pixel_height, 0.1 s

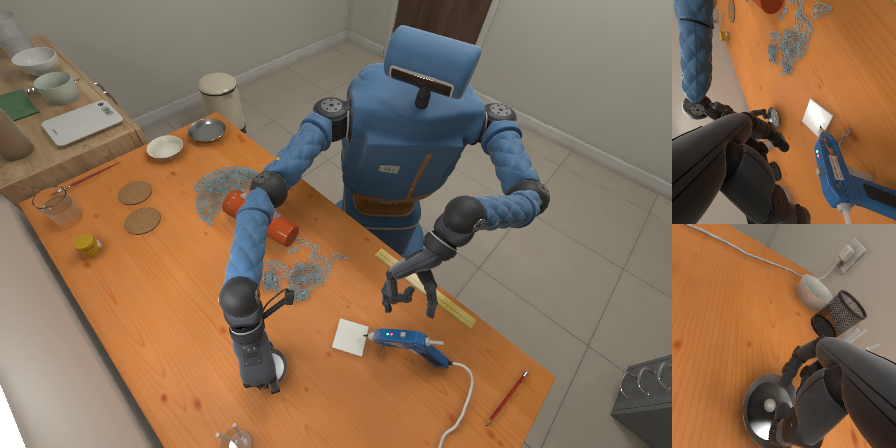R -114 757 154, -2 99 10, 22 10 -97, 8, tips 17 29 108, 25 63 109, 6 44 75, -13 40 67. L 176 618 240, 7 67 -74, 94 -29 -17, 46, tips 17 -4 123, 27 -88 125, 6 -44 74, -13 -40 66. Camera 789, 4 81 59, 100 -5 0

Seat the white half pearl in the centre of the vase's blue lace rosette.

R268367028501500500499t500500499i499492497m500500498r500500498 L407308171500500500501t500500500i500500500m500500500r500500500
